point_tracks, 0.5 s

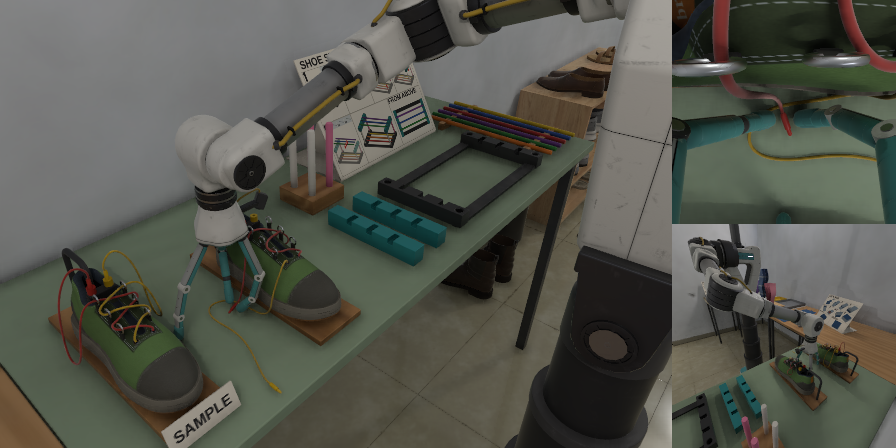R -178 136 907, -1 84 55, 29 53 -80, 75, tips 0 -15 199, 13 8 200, -87 50 198. Camera 1419, 1 -84 -54
0: (222.2, 245.4, 0.841)
1: (226.3, 285.7, 0.944)
2: (233.7, 321.8, 0.869)
3: (0.000, -0.015, 0.199)
4: (0.013, 0.008, 0.200)
5: (-0.087, 0.050, 0.198)

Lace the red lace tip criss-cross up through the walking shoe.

0: (222.0, 245.1, 0.840)
1: (226.4, 287.2, 0.939)
2: (233.0, 319.5, 0.872)
3: (0.000, -0.008, 0.200)
4: (0.005, 0.003, 0.199)
5: (-0.088, 0.050, 0.197)
